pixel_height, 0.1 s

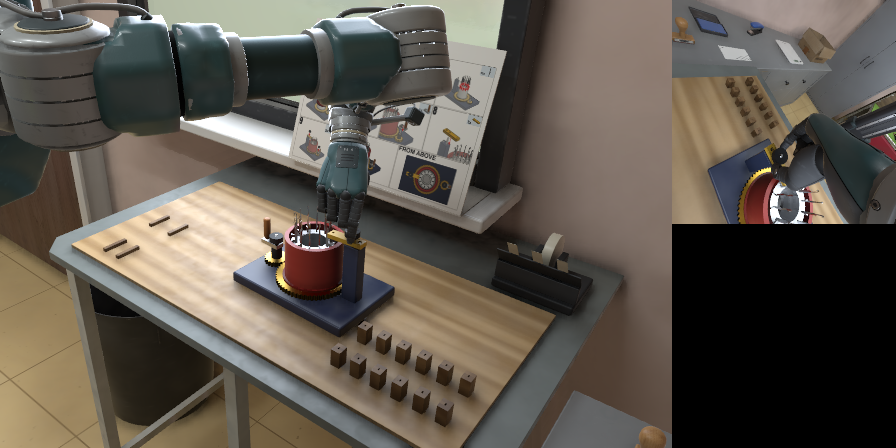R 43 474 849, 0 100 0, -10 0 -100, 12, tips 16 29 124, 15 67 125, 6 45 69, -10 41 62, -22 41 56. Base. Camera 636, 2 48 88, 100 -4 0

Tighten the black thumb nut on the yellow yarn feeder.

R351229162500500500503t495499500i505503500m500500500r500500500l500500500 B500500500
